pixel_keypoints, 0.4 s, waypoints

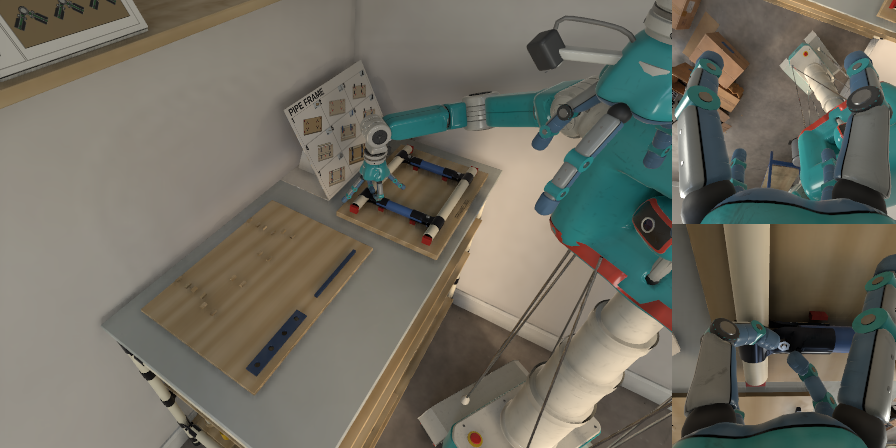R 114 -85 1184, 5 74 67, 29 63 -72, 15, tips 0 -15 111, 91 0 113, 0 14 111, -94 0 111. L 247 -41 366, 0 72 70, -45 -62 64, 126, tips 0 73 123, 73 0 123, 0 -73 123, -73 0 123. Base. Camera 1616, 0 -72 -70

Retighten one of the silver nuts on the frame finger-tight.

R538406501536453498539460504t500505500i505500495m500496501r497500498 L845231500704374500845506501 B500500500
